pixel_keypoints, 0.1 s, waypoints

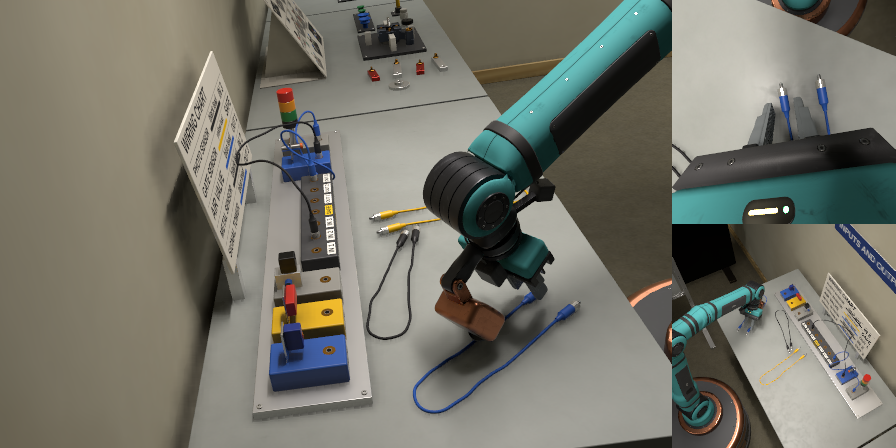R 268 85 967, 50 53 68, 63 31 -71, 28. Camera 627, -14 -85 -50

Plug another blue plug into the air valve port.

R662528506676583506704602506
